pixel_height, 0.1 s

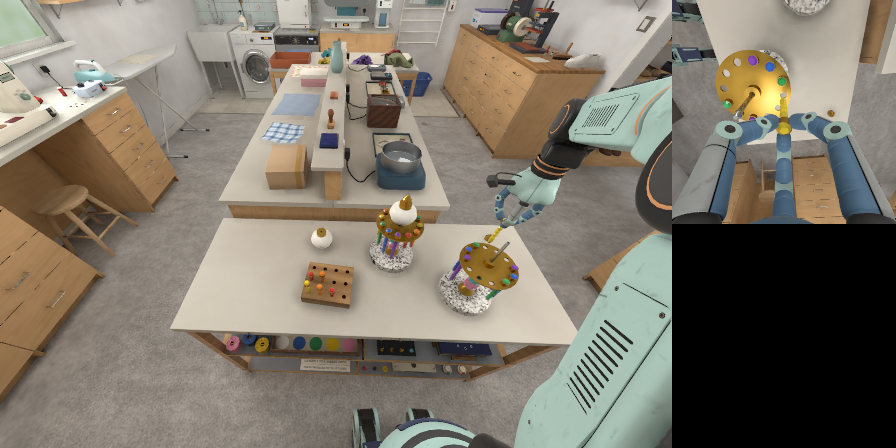R 438 445 408, 0 100 0, 62 -1 78, 13, tips 0 -15 146, 13 7 146, -12 7 147. Base. Camera 742, 0 75 66, 100 0 0

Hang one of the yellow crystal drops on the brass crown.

R505221289501500500487t500505498i493495496m509496496
